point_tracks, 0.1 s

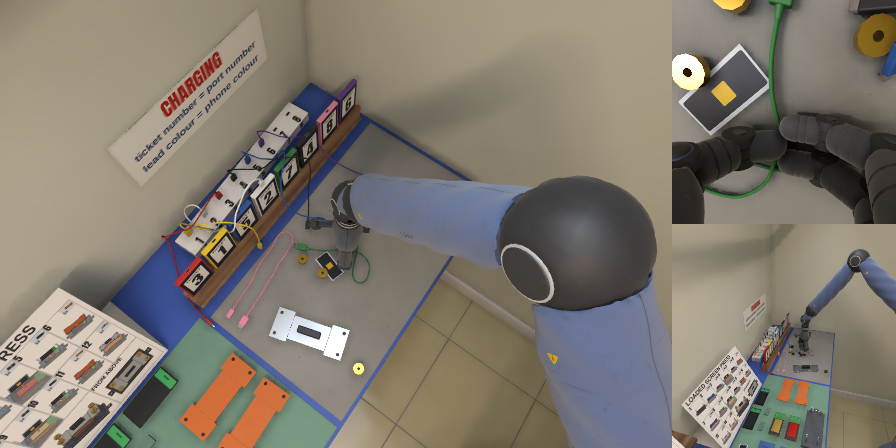R 24 61 1106, -2 42 91, 8 -90 42, 0, tips 0 -10 159, 15 6 160, -15 6 160. Base. Camera 1880, 1 -35 -94
0: (346.5, 227.9, 0.997)
1: (344.1, 251.0, 1.102)
2: (344.7, 243.7, 1.111)
3: (0.000, -0.010, 0.159)
4: (0.015, 0.006, 0.160)
5: (-0.015, 0.006, 0.160)
base: (0.000, 0.000, 0.000)

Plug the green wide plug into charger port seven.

0: (346.8, 227.9, 0.998)
1: (344.4, 251.1, 1.103)
2: (345.0, 243.7, 1.111)
3: (0.000, -0.005, 0.156)
4: (0.015, 0.002, 0.158)
5: (-0.015, 0.003, 0.158)
